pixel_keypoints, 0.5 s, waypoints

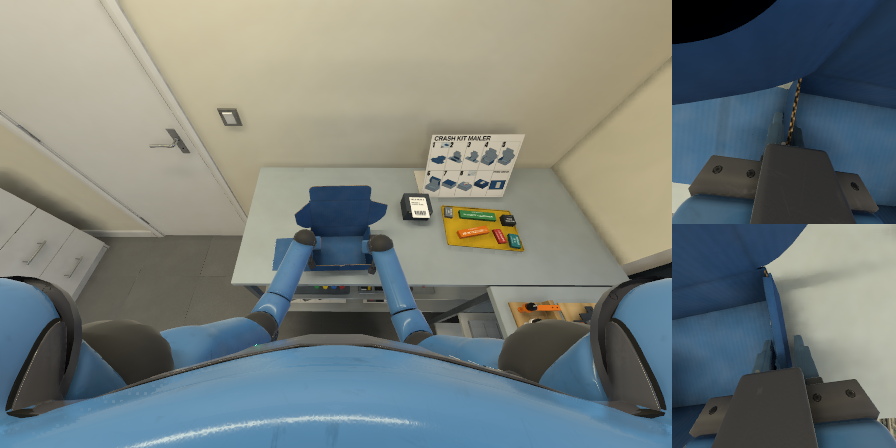R 144 101 956, -2 13 99, 100 -1 2, 28. L -108 93 990, 0 17 99, 100 -1 1, 6. Base. Head 0 58. Camera 907, 0 -53 -85

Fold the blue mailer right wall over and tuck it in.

R537532512528534511536533511 L472527511476532510474532510 B500500500
